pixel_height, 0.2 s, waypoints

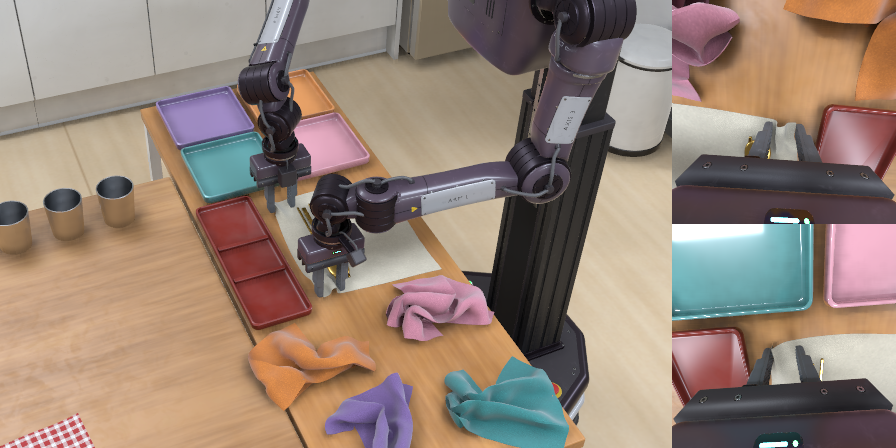R -76 1326 1537, 0 100 1, 91 0 41, 33. L 22 1326 1307, 0 100 0, -91 0 -41, 32. Base. Camera 1339, 2 67 74, 100 -3 0

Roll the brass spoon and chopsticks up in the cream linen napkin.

R281202010500500500496 L330286011500500500496 B500500500
